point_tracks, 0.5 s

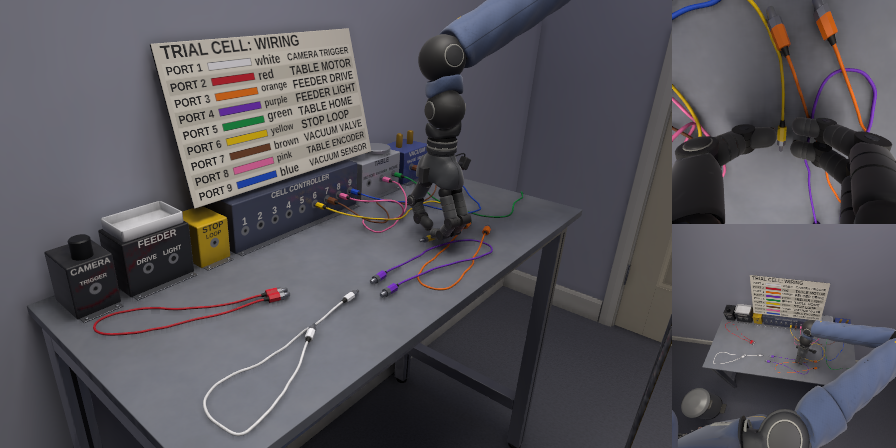R 210 17 1139, -1 91 42, 53 36 -77, 16, tips 0 -20 158, 15 18 160, -15 19 160. Camera 505, 0 -91 -41
0: (437.7, 178.0, 1.089)
1: (427.2, 227.6, 1.153)
2: (438.6, 233.8, 1.125)
3: (0.000, -0.020, 0.158)
4: (0.015, 0.018, 0.160)
5: (-0.015, 0.019, 0.160)

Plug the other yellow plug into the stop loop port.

0: (437.6, 185.7, 1.097)
1: (426.9, 234.5, 1.161)
2: (438.2, 240.9, 1.133)
